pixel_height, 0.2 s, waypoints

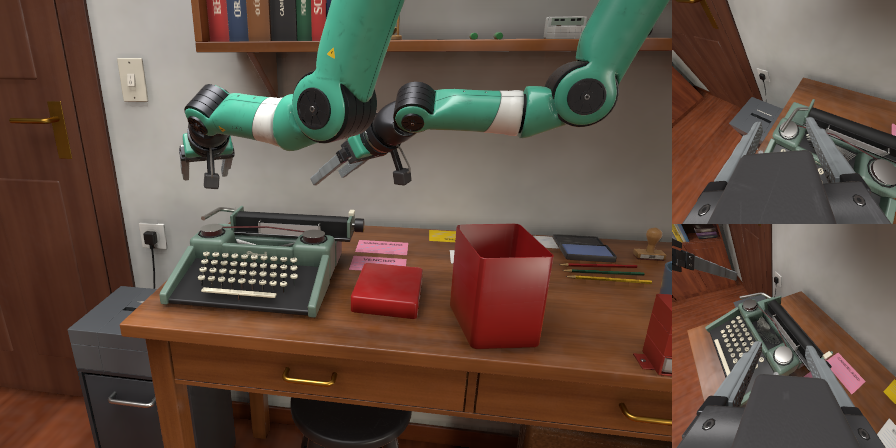R -11 251 927, -55 60 58, 72 0 70, 64. L -263 250 953, -28 60 75, 94 0 35, 64. Base. Camera 497, 0 36 93, 100 1 0

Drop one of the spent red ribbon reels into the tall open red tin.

R330187221 L206184221 B500500500
